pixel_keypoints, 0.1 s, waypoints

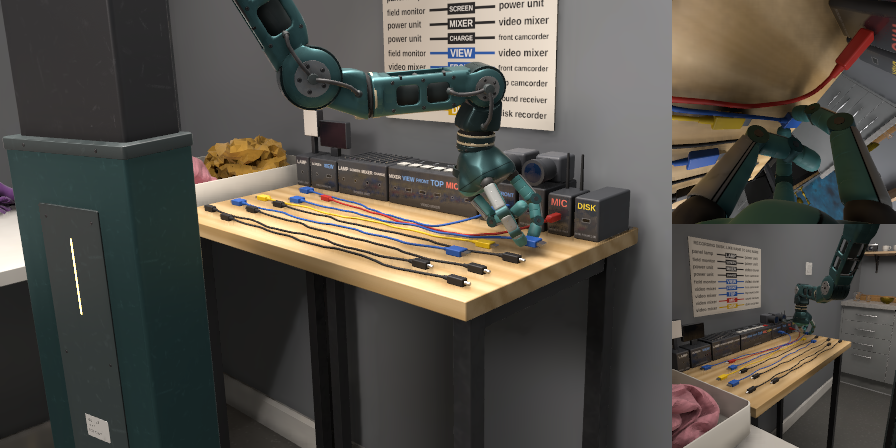R 285 20 1165, 45 88 -18, 55 -43 -72, 28, tips 0 30 106, 17 10 152, -15 9 152. Base. Camera 355, -5 -97 -26

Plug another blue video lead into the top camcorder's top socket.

R642401489674506490690492501t500500500i490494495m512493494 B500500500
